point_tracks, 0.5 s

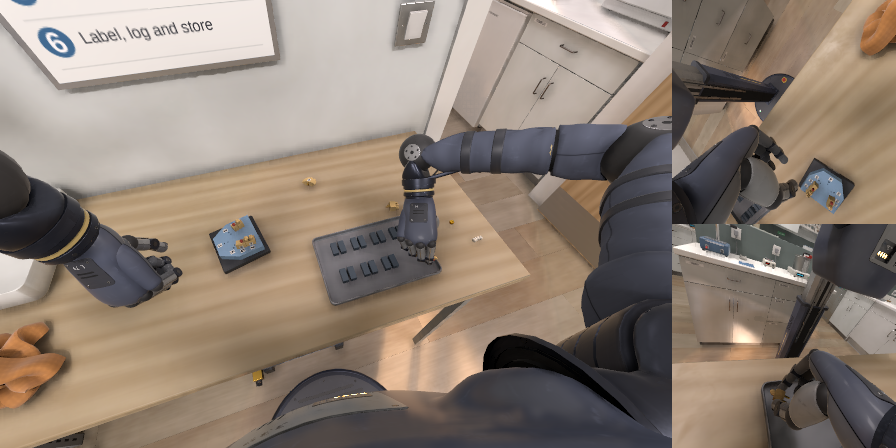R 205 69 583, 30 69 66, -28 73 -63, 4, tips 15 33 124, 16 59 126, 7 44 69, -10 40 61, -21 40 55. L -262 57 400, 7 -10 99, -20 -98 -8, 14, tips 15 -27 124, 15 -67 126, 7 -43 73, -10 -40 66, -21 -39 60. Base. Camera 550, 0 -58 -81
0: (424.1, 216.1, 0.504)
1: (428.6, 250.2, 0.590)
2: (428.0, 258.9, 0.576)
3: (0.015, 0.033, 0.124)
4: (0.016, 0.059, 0.126)
5: (0.007, 0.044, 0.069)
6: (-0.010, 0.040, 0.061)
7: (-0.021, 0.040, 0.055)
10: (79.7, 288.0, 0.281)
11: (158.5, 249.8, 0.398)
12: (164.3, 271.3, 0.401)
13: (0.015, -0.027, 0.124)
14: (0.015, -0.067, 0.126)
15: (0.007, -0.043, 0.073)
16: (-0.010, -0.040, 0.066)
17: (-0.021, -0.039, 0.060)
base: (0.000, 0.000, 0.000)

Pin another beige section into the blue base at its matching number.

0: (425.5, 212.1, 0.494)
1: (429.9, 248.0, 0.580)
2: (429.4, 255.4, 0.567)
3: (0.016, 0.037, 0.123)
4: (0.017, 0.053, 0.124)
5: (0.007, 0.044, 0.067)
6: (-0.010, 0.041, 0.059)
7: (-0.021, 0.040, 0.053)
10: (79.5, 288.1, 0.281)
11: (158.4, 249.9, 0.398)
12: (164.2, 271.4, 0.401)
13: (0.015, -0.026, 0.124)
14: (0.015, -0.067, 0.125)
15: (0.007, -0.043, 0.074)
